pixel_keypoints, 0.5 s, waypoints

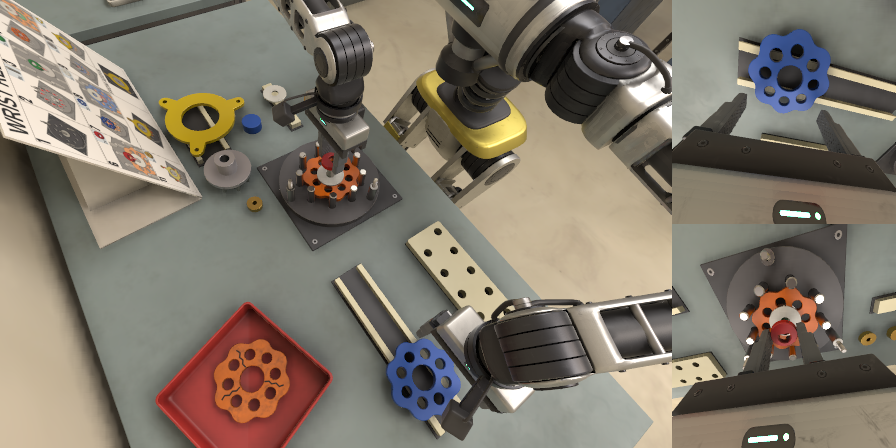R -8 -120 597, -8 45 89, -56 -76 33, 35. L 167 204 479, -8 45 89, -57 -75 33, 98. Base. Camera 566, 8 -45 -89

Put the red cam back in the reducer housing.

R499329509501416510487390504 L652694500 B500500500
